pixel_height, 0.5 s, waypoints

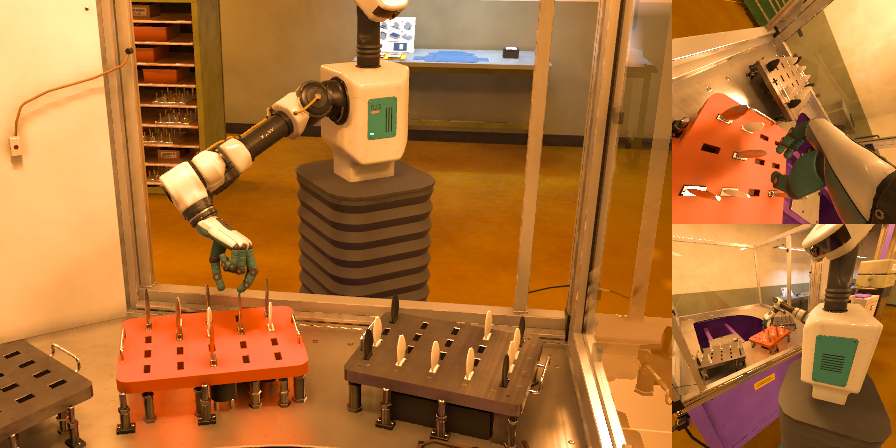R -208 673 1463, -4 95 -31, 99 -1 -15, 26, tips 15 26 124, 24 67 126, 6 68 125, -10 41 66, -22 39 60. Base. Camera 879, 0 35 94, 100 0 0

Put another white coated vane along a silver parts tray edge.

R206283207502495500501t500500500i500501500m500500500l501500500 B500500500
